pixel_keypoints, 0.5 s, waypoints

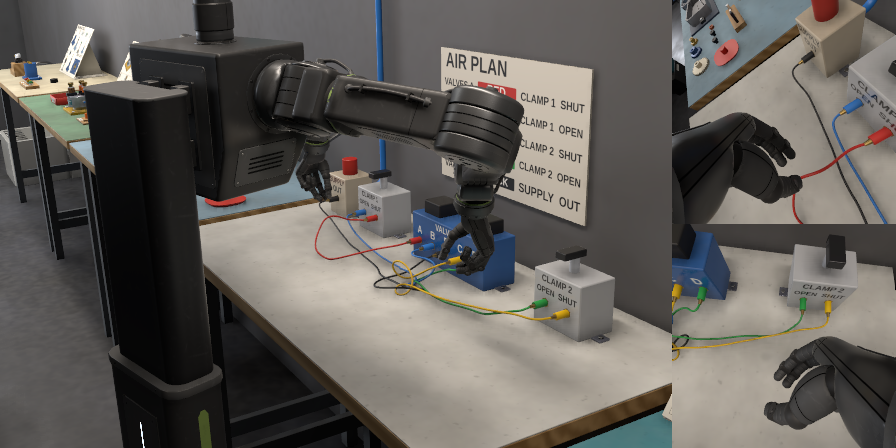R 202 63 1472, -57 65 50, 81 54 24, 24, tips 13 21 105, 20 58 106, 6 58 105, -8 34 56, -18 33 50. L -26 -68 1988, 32 95 5, 50 -13 -86, 18, tips 13 -24 104, 20 -54 106, 6 -54 105, -8 -34 56, -18 -33 49. Base. Camera 688, -5 -95 -32

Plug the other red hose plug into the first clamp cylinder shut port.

R661486500604542500626564500t500500500i500500500m500500500r500500500l500500499 L443363477464436475455441478t500500500i500499500m500500500r500500499l501500501 B500500500
